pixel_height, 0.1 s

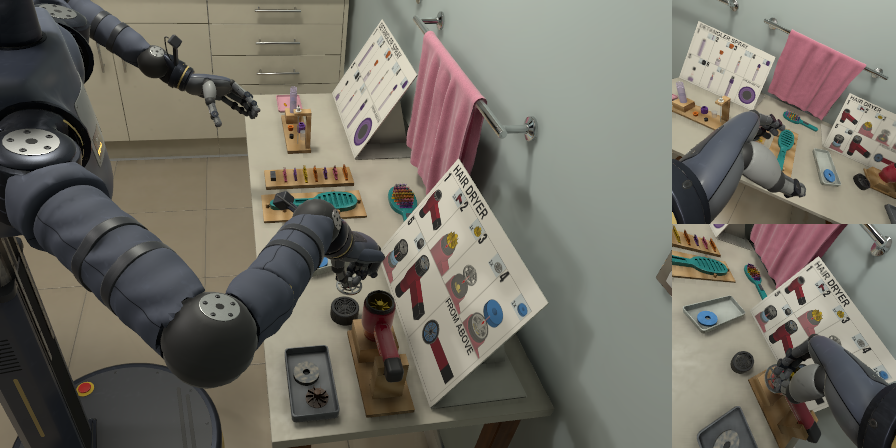R 69 729 736, 0 100 0, 73 0 68, 3, tips 15 37 124, 24 54 125, 6 56 125, -10 41 57, -22 41 51. L -192 656 1186, 56 54 -63, -75 0 -67, 88, tips 15 5 124, 21 -98 126, 4 -98 125, -13 -99 122, -28 -99 105. Base. Camera 909, 4 63 77, 100 -6 0

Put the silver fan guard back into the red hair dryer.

R368280184500498500497t501509497i499495498m500497498r500501499l501499500 L236114253500500500501t500500500i500499500r500500500l500500500 B500500500
